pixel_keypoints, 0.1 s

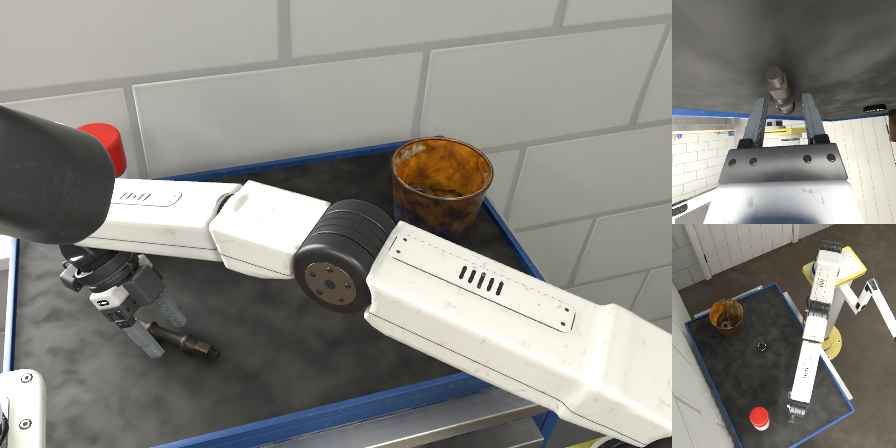R -205 130 828, 49 77 41, 37 -61 70, 40. Camera 679, 3 -74 -67

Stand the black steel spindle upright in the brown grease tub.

R267550502
